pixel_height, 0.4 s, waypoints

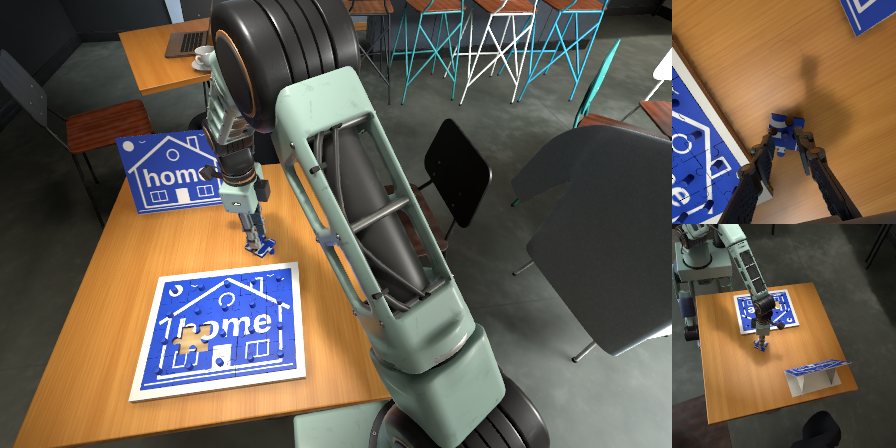R -189 615 497, 0 100 0, 10 0 99, 32. Base. Camera 663, 0 76 65, 100 0 0

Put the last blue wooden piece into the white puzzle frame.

R257236035500500500468 B500500500
